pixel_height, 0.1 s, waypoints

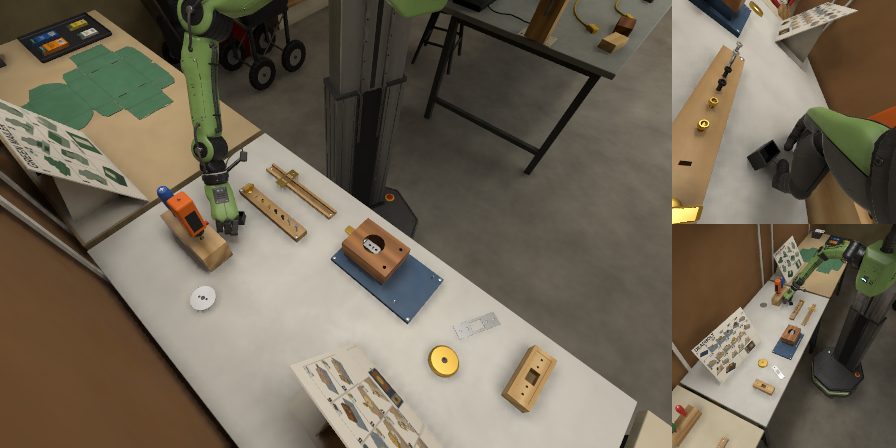R -287 798 503, -16 98 -10, 37 -3 -93, 7, tips 18 31 106, 18 63 108, 7 43 74, -10 40 66. Base. Camera 806, 0 84 54, 100 -1 0

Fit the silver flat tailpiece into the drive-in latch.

R230227007500500499501t500500500i500500500m500500499r500500500 B500500500
